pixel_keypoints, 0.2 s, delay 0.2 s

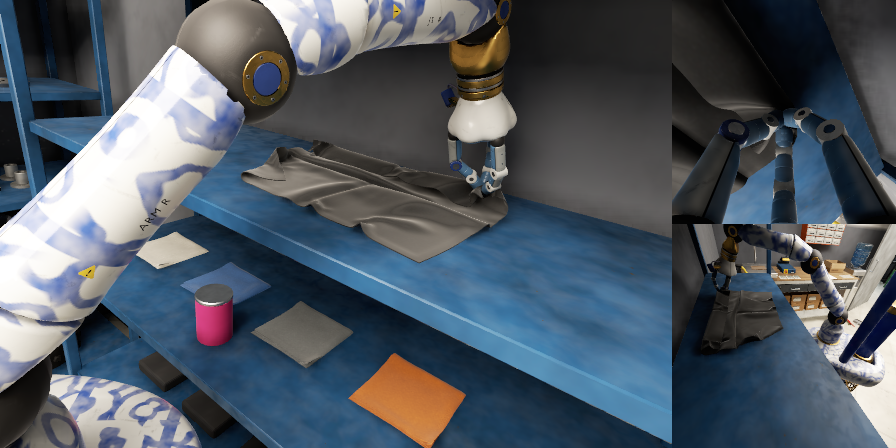R 234 -66 639, 24 77 59, 95 -5 -32, 0, tips 0 -6 147, 6 2 147, -9 5 147. Camera 1424, 10 -92 -39

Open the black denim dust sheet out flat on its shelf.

R647343513626449522672443497t500533474i461479459m540477459
